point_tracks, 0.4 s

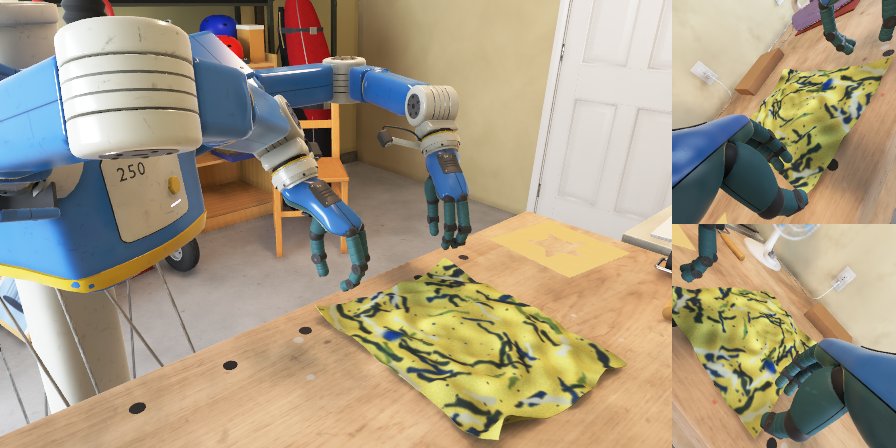R 1 70 733, 0 92 40, 76 26 -59, 34, tips 15 22 124, 21 71 125, 4 71 125. L 178 18 869, -1 92 40, -29 -39 88, 36, tips 15 -21 124, 21 -72 125, 4 -72 125. Camera 433, 1 -92 -40
0: (335.8, 192.8, 0.686)
1: (321.5, 266.4, 0.749)
2: (350.6, 278.3, 0.717)
3: (0.015, 0.022, 0.124)
4: (0.021, 0.071, 0.125)
5: (0.004, 0.071, 0.125)
10: (447.7, 165.4, 0.820)
11: (433.2, 227.3, 0.893)
12: (448.9, 240.8, 0.844)
13: (0.015, -0.021, 0.124)
14: (0.021, -0.072, 0.125)
15: (0.004, -0.072, 0.125)

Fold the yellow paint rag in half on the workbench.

0: (329.3, 194.6, 0.692)
1: (315.3, 267.2, 0.756)
2: (343.5, 279.4, 0.724)
4: (0.021, 0.071, 0.126)
10: (448.1, 165.1, 0.820)
11: (433.6, 227.1, 0.892)
12: (449.3, 240.7, 0.843)
14: (0.021, -0.072, 0.126)
15: (0.004, -0.072, 0.126)
